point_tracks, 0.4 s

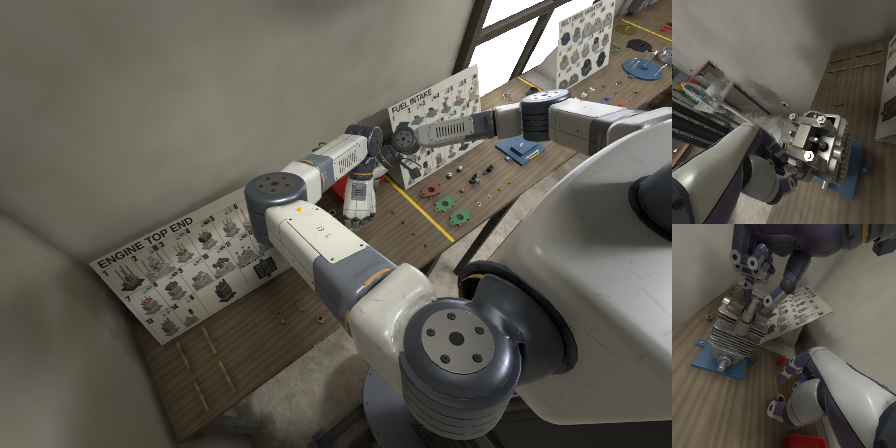R 66 -73 999, -19 65 74, -92 15 -36, 16, tips 23 25 125, 21 67 126, 7 44 74, -10 40 66, -21 39 60. L 39 0 867, 0 54 84, 7 -84 54, 11, tips 15 -28 125, 15 -66 126, 6 -43 68, -10 -41 60, -21 -40 54. Base. Camera 950, 0 -54 -84
0: (367.0, 168.3, 0.911)
1: (362.1, 198.1, 1.006)
2: (351.5, 199.6, 0.993)
3: (0.023, 0.025, 0.125)
4: (0.021, 0.067, 0.126)
5: (0.007, 0.044, 0.074)
6: (-0.010, 0.040, 0.066)
7: (-0.021, 0.039, 0.060)
10: (352.0, 195.1, 0.766)
11: (350.3, 218.0, 0.875)
12: (349.7, 228.0, 0.859)
13: (0.015, -0.028, 0.125)
14: (0.015, -0.066, 0.126)
15: (0.006, -0.043, 0.068)
16: (-0.010, -0.041, 0.060)
17: (-0.021, -0.040, 0.054)
base: (0.000, 0.000, 0.000)

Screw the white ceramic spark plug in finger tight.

0: (366.9, 168.4, 0.910)
1: (362.0, 198.2, 1.006)
2: (351.5, 199.6, 0.993)
6: (-0.010, 0.040, 0.065)
10: (352.3, 194.6, 0.763)
11: (350.0, 217.8, 0.872)
12: (350.5, 227.4, 0.856)
13: (0.015, -0.029, 0.125)
14: (0.015, -0.065, 0.125)
15: (0.006, -0.044, 0.071)
16: (-0.010, -0.040, 0.065)
17: (-0.021, -0.040, 0.057)
